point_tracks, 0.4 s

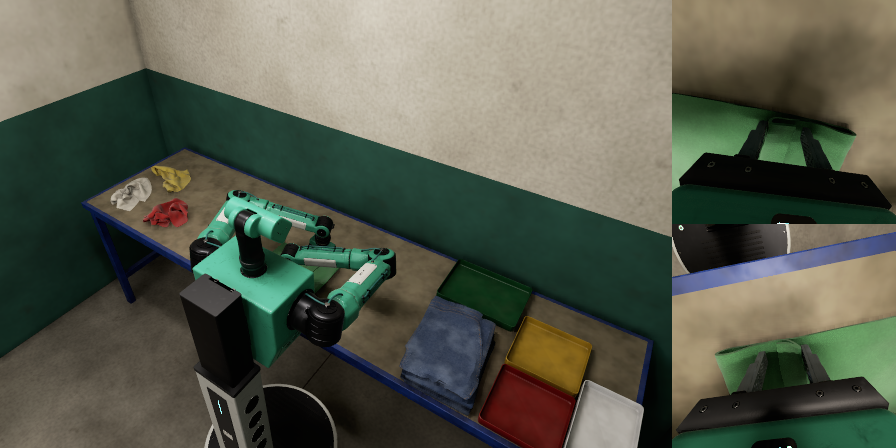R -192 277 1959, -7 75 66, -82 -42 39, 50. L -67 166 2095, -7 74 67, 82 43 -39, 50. Base. Camera 1470, 0 -78 -63
0: (289.5, 269.1, 1.879)
1: (296.0, 292.5, 1.945)
2: (283.1, 284.6, 1.972)
10: (321.5, 240.7, 2.015)
11: (326.4, 263.4, 2.082)
12: (313.9, 256.2, 2.109)
base: (0.000, 0.000, 0.000)

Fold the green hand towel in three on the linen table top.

0: (287.9, 268.7, 1.884)
1: (294.2, 292.0, 1.949)
2: (281.4, 284.1, 1.977)
10: (319.8, 240.0, 2.020)
11: (324.7, 262.6, 2.086)
12: (312.2, 255.5, 2.113)
